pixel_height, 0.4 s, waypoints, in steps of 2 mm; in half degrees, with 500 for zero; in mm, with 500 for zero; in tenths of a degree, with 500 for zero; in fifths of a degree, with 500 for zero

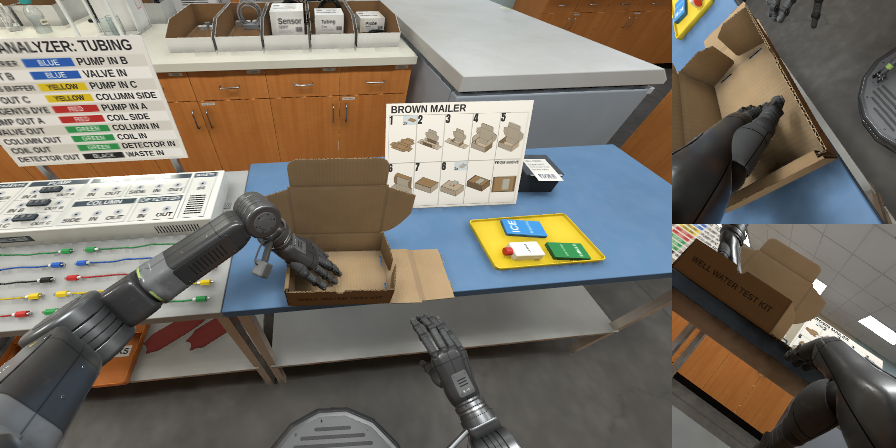R 197 657 223, -28 58 76, -21 -81 55, 96, tips 15 -12 123, 21 105 124, 4 106 126, -12 107 122, -28 105 102. L -98 577 345, -28 96 -2, -96 -28 -10, 29, tips 55 -104 74, 27 -141 100, 3 -154 100, -17 -142 101, -39 -121 88. Base. Head -3 46. Camera 1397, 0 74 67, 100 0 0

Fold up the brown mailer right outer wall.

R415342359502503502500t500500500i500501500m500500500r500500500l500499500 L293282409499501502498t500500501i500497496m504505506r500497496l499498497 B500500500 E499500
